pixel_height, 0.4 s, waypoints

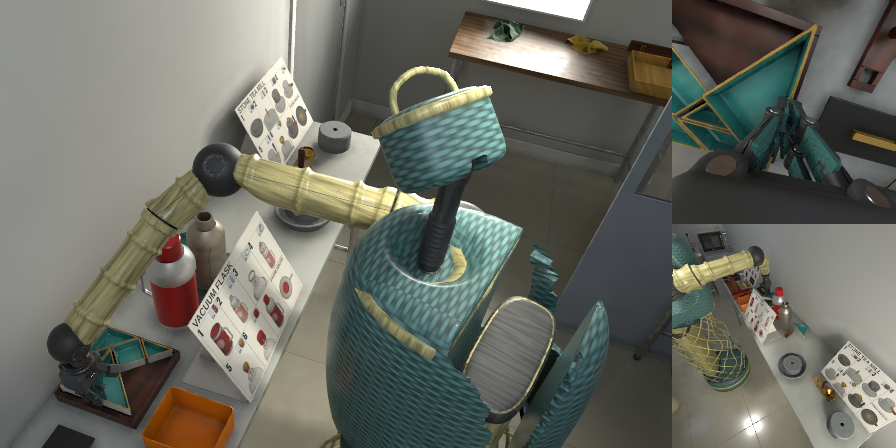R -466 1311 730, 1 100 3, -31 4 -95, 3. Base. Camera 1388, 6 69 72, 100 -9 0

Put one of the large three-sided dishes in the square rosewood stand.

R093396069500500500497 B500500500
